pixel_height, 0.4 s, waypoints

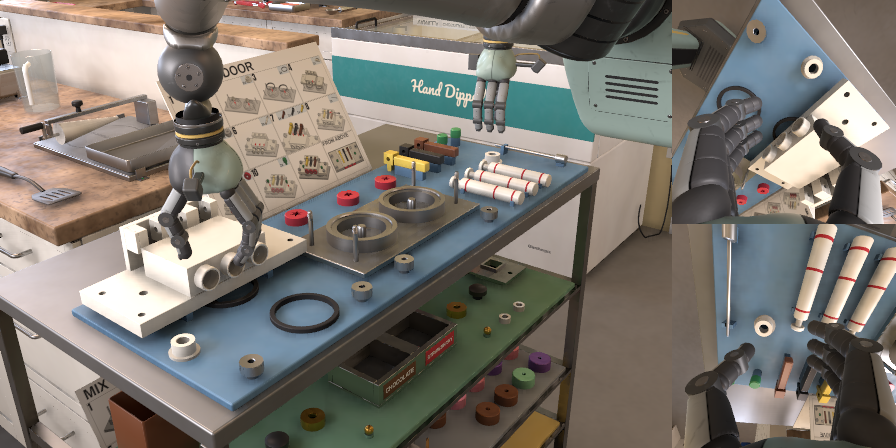R 309 447 1471, -1 100 -4, -40 -4 -91, 61, tips 0 -44 145, 23 35 146, 0 35 146, -23 35 146. L -173 422 867, 3 100 1, -100 3 8, 60, tips 0 45 145, 23 -33 147, 0 -33 147, -23 -33 147. Base. Camera 566, -2 42 91, 100 4 0

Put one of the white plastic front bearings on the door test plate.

R493132079501495500480t500515498i500491499m500491499r500491499 L181296092499423499484t500487499i500507499m500507499r500507499
